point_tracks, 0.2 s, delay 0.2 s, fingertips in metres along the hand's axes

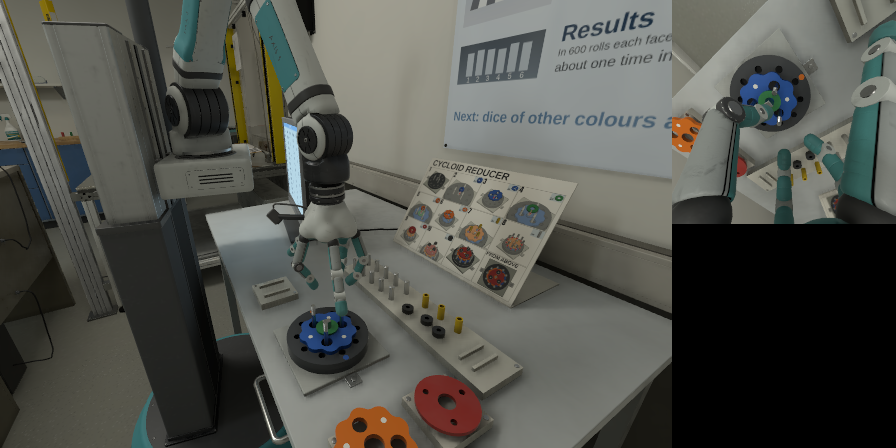R -10 99 565, 3 93 36, 89 -19 42, 52, tips 0 -34 147, 112 -36 130, 20 27 146, -20 28 147, -107 -35 134. Base. Camera 436, -3 -93 -37
0: (327.2, 215.4, 0.522)
1: (312.2, 281.1, 0.550)
2: (346.7, 270.8, 0.581)
3 thumb: (0.000, -0.034, 0.147)
4 index: (0.112, -0.036, 0.130)
5 middle: (0.020, 0.027, 0.146)
6 ring: (-0.020, 0.028, 0.147)
7 little: (-0.107, -0.035, 0.134)
base: (0.000, 0.000, 0.000)

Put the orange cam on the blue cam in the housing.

0: (345.7, 171.3, 0.594)
1: (332.6, 231.1, 0.624)
2: (360.0, 224.7, 0.652)
3 thumb: (0.000, -0.031, 0.146)
4 index: (0.113, -0.036, 0.129)
5 middle: (0.018, 0.026, 0.146)
6 ring: (-0.018, 0.025, 0.147)
7 little: (-0.113, -0.037, 0.129)
